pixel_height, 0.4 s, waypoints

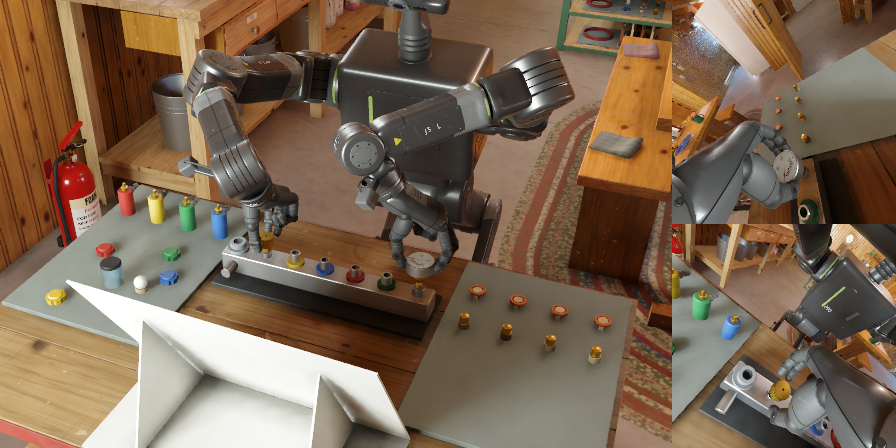R -123 807 1167, -1 100 0, 36 0 93, 44, tips 15 17 124, 24 77 125, 6 76 125, -10 41 66, -21 39 60. L 137 782 1059, 0 100 0, -100 0 8, 41, tips 15 -18 124, 24 -74 125, 6 -74 125, -10 -42 56, -22 -42 51. Base. Camera 896, 0 56 83, 100 0 0

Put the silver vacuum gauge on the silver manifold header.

R265236090t500499500i500500500m500499500r500500500l500500500 L420263111500500500485t501479495i499510498m500511497r500500500l501501501 B500500500
